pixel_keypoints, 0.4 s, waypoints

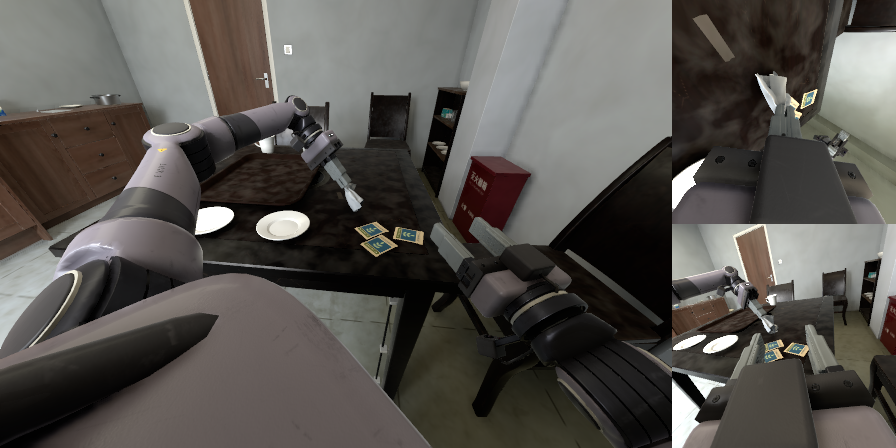R 189 12 351, -23 -60 76, 97 -13 19, 60. L 22 -112 601, 60 78 16, 66 -38 -65, 2. Camera 1081, 0 -84 -55

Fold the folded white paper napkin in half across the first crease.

L470393530501445522493452530
